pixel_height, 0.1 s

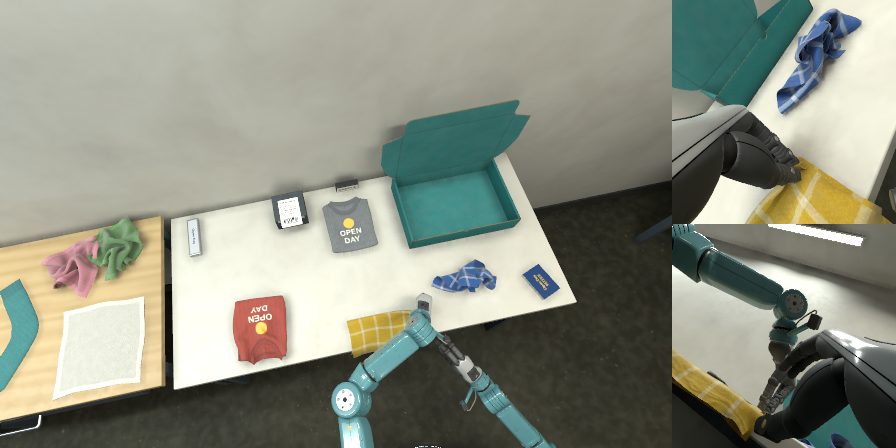R 271 1317 170, -64 31 70, -21 -95 23, 62, tips 15 8 124, 21 85 126, 4 86 125. L 221 1328 290, 0 100 0, -24 0 -97, 0, tips 15 -38 126, 21 -50 125, 4 -49 125. Base. Camera 1344, -5 90 42, 100 5 0

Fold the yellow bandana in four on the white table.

R440346027t500500500i500500500m500500501 L420311015500500500500t502485495i499509497m500504499
